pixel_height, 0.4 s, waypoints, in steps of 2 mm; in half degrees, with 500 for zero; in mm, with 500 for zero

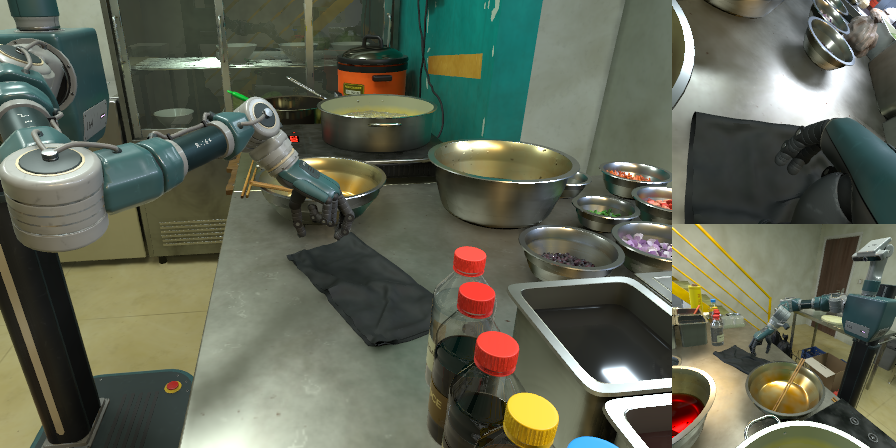R -31 377 777, 1 100 1, 100 -1 -5, 50, tips 15 15 124, 24 81 125, 6 80 125, -10 40 65, -21 39 58. Camera 1253, 0 43 91, 100 0 0

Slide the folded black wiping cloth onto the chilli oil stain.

R320228440500500501512t500493500i500505500m500505499r500500501l500501501
